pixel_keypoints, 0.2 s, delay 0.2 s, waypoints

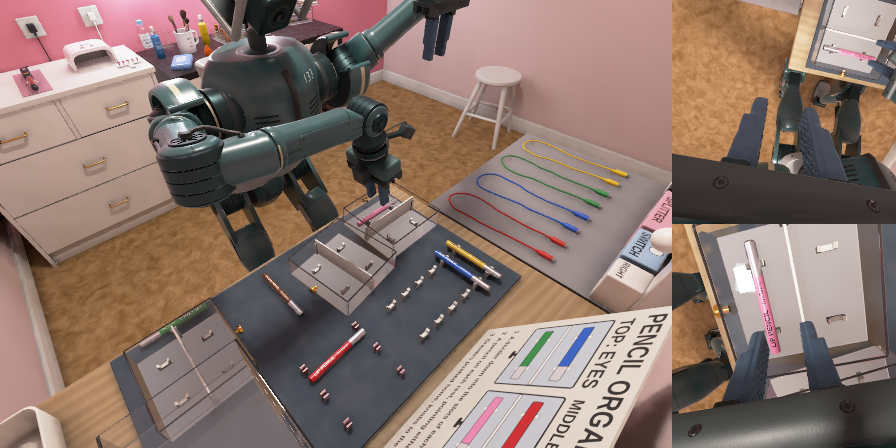R 93 -63 766, 19 60 78, 66 50 -55, 28. L 199 -350 696, 3 71 70, -76 47 -45, 28. Base. Camera 599, -3 -71 -70

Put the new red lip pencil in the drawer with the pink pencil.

R534417440530472447546488446 L607140500589246500604237500 B500500500
